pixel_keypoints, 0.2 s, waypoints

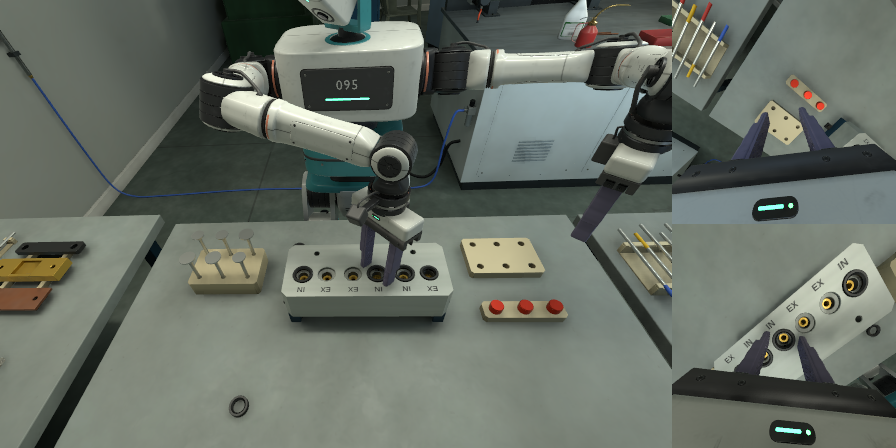R 84 92 651, -1 75 66, -64 -51 57, 52. L 453 -2 576, 7 70 71, -69 54 -47, 55. Base. Camera 664, -7 -70 -71

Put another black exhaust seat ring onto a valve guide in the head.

R546491486552575488527544488 L786415500742515500755481500 B500500500
